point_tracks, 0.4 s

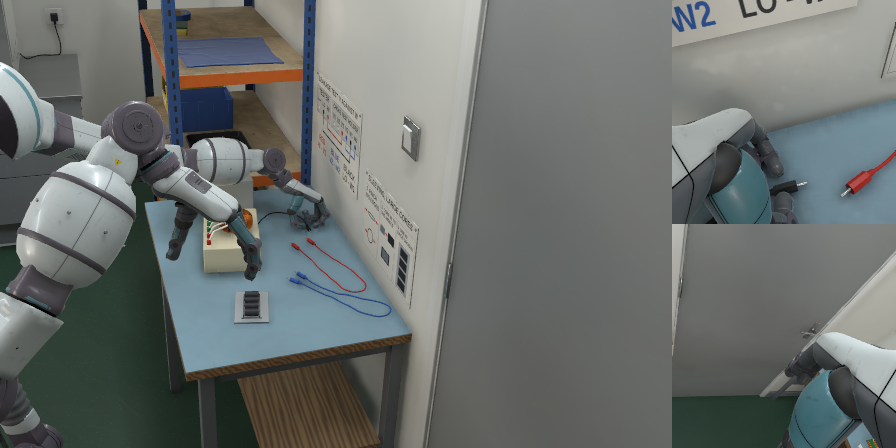R -207 57 1272, -4 88 48, 97 15 -19, 119, tips 21 -13 152, 30 130 154, 6 130 155. L -86 17 2409, 3 99 15, -92 9 -39, 11, tips 24 -36 133, 26 -80 134, 9 -54 93. Base. Camera 1974, 4 -88 -48
0: (208.9, 193.3, 1.214)
1: (173.4, 250.5, 1.285)
2: (250.8, 263.8, 1.258)
3: (0.021, -0.013, 0.152)
4: (0.030, 0.130, 0.154)
5: (0.006, 0.130, 0.155)
10: (306.6, 190.8, 2.391)
11: (303.5, 228.7, 2.403)
12: (312.5, 227.8, 2.415)
13: (0.024, -0.036, 0.133)
14: (0.026, -0.080, 0.134)
15: (0.009, -0.054, 0.093)
base: (0.000, 0.000, 0.000)

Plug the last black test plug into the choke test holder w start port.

0: (208.9, 193.5, 1.214)
1: (173.4, 250.7, 1.285)
2: (250.8, 264.0, 1.258)
10: (306.2, 192.3, 2.393)
11: (303.0, 230.1, 2.406)
12: (312.0, 229.3, 2.418)
14: (0.026, -0.081, 0.135)
